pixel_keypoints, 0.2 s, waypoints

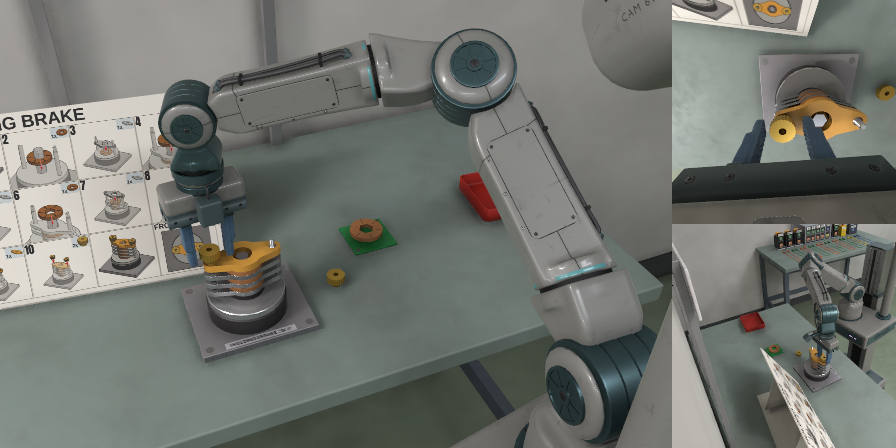R -182 39 1046, 1 79 61, 90 -28 34, 44. Camera 1657, -1 -79 -61

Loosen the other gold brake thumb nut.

R363437500352537513395540487
